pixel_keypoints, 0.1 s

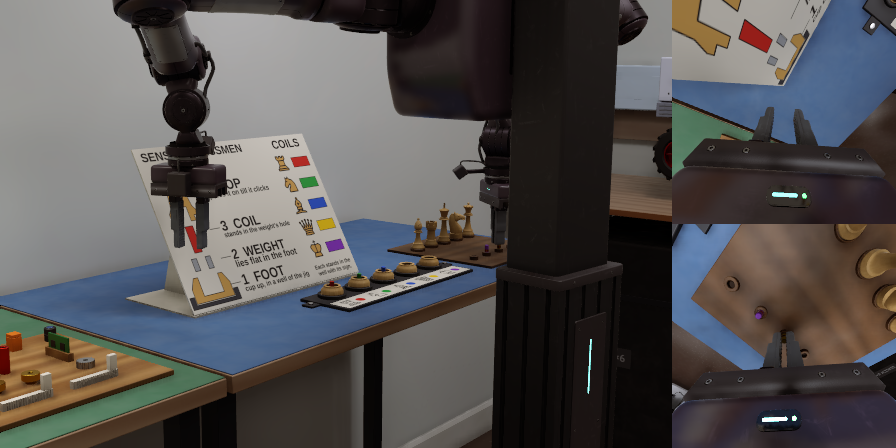R 345 30 2071, 0 98 18, -22 -17 96, 7. L -231 26 1549, 0 98 18, 96 5 -29, 28. Base. Camera 429, 0 -98 -18

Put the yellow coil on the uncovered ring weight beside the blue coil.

R661425498662510500658508497 L353411500369524500341521500 B500500500
